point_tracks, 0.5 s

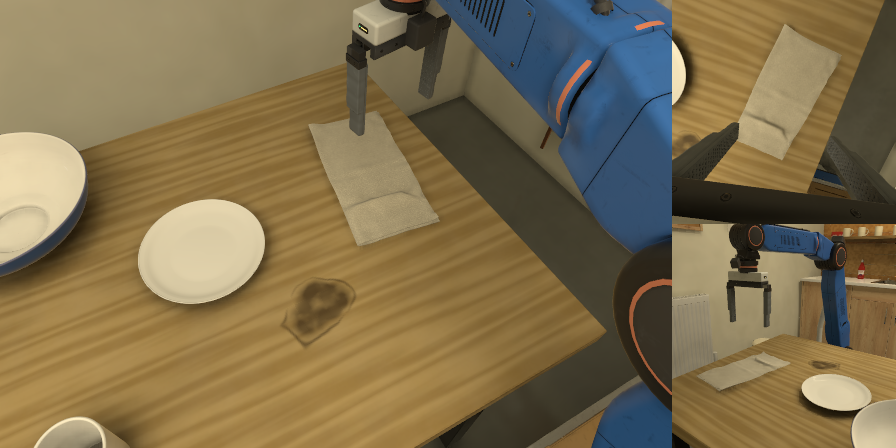R 87 -179 728, 1 60 80, 80 -49 36, 128. Camera 647, -2 -60 -80
0: (399.8, 32.9, 0.632)
1: (353.8, 125.2, 0.702)
2: (427.3, 86.6, 0.755)

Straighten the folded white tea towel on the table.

0: (401.9, 25.8, 0.632)
1: (355.9, 118.9, 0.703)
2: (429.3, 80.3, 0.755)
